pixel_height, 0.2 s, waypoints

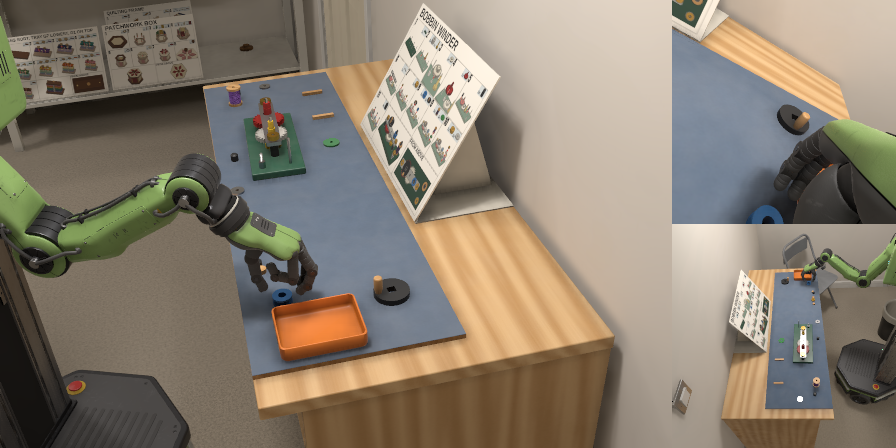R -133 733 944, 0 100 0, 100 0 -5, 44, tips 15 17 124, 24 76 125, 6 76 126, -10 40 66. Base. Camera 780, -4 55 83, 100 6 0

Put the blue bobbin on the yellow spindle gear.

R281285043500500500500t500500500i500499500m500500500r500500500 B500500500
